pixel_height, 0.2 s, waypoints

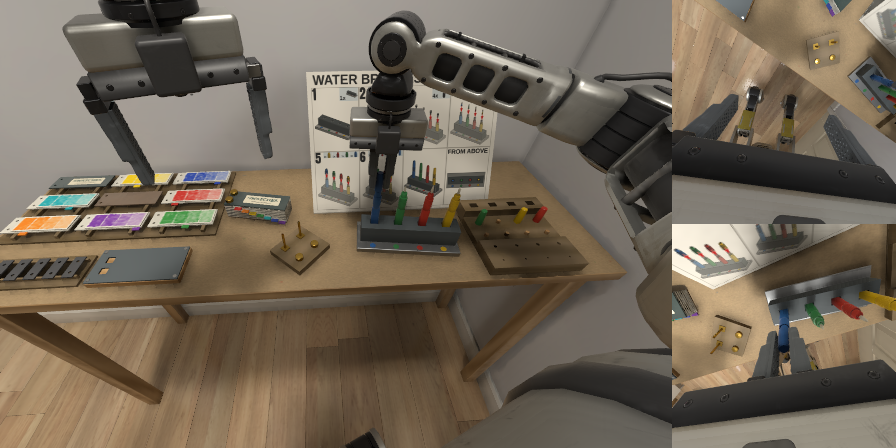R 78 294 405, 0 100 0, 100 0 -7, 13. L -135 156 256, 0 100 0, 91 0 41, 110. Camera 448, 0 71 71, 100 0 0

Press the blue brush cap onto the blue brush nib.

R379182148500500500487 L207156292
